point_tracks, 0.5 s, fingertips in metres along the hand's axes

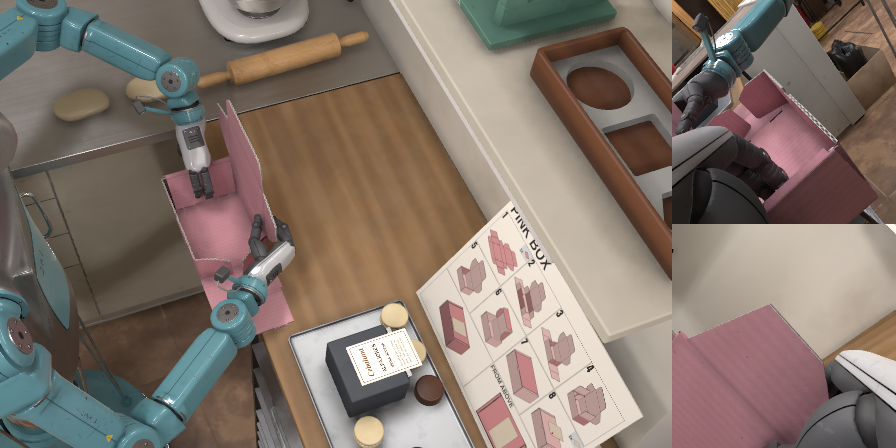R -135 -9 1614, -29 -77 57, 96 -23 17, 0, tips 16 37 124, 22 49 125, 7 49 125. L -282 -84 1729, -5 57 82, -40 -77 50, 33, tips 15 -28 124, 22 -73 125, 4 -77 125. Base. Camera 2353, 6 -55 -83
0: (279.4, 269.4, 1.546)
1: (258.3, 219.6, 1.612)
2: (268.6, 217.2, 1.616)
3 thumb: (0.016, 0.037, 0.124)
4 index: (0.022, 0.049, 0.125)
5 middle: (0.007, 0.049, 0.125)
10: (190.3, 143.1, 1.630)
11: (191.3, 171.7, 1.742)
12: (199.6, 191.0, 1.716)
13 thumb: (0.015, -0.028, 0.124)
14 index: (0.022, -0.073, 0.125)
15 middle: (0.004, -0.077, 0.125)
base: (0.000, 0.000, 0.000)

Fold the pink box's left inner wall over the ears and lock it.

0: (279.3, 269.6, 1.547)
1: (258.2, 219.9, 1.614)
2: (268.5, 217.5, 1.617)
3 thumb: (0.015, 0.064, 0.112)
4 index: (0.018, 0.029, 0.115)
5 middle: (0.005, 0.039, 0.119)
10: (190.7, 144.6, 1.633)
11: (192.8, 175.8, 1.740)
12: (198.1, 188.2, 1.724)
13 thumb: (0.016, -0.033, 0.123)
14 index: (0.021, -0.067, 0.124)
15 middle: (0.004, -0.073, 0.125)
